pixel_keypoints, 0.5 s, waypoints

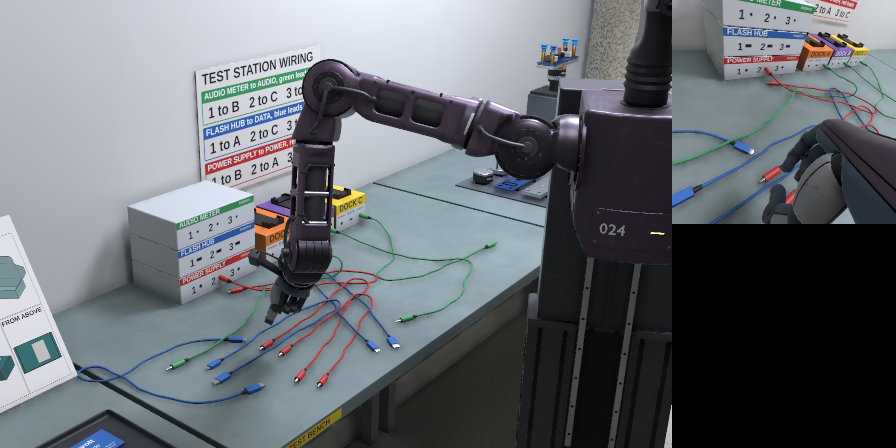R -119 170 1510, -40 88 27, 7 -26 96, 7, tips 15 25 91, 15 53 91, 5 36 62, -8 34 55, -18 33 49. Base. Camera 1642, 1 -93 -37

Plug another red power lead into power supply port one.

R470543528450640515444630516t499500500i500501500m501501500r500500500l500500499 B500500500
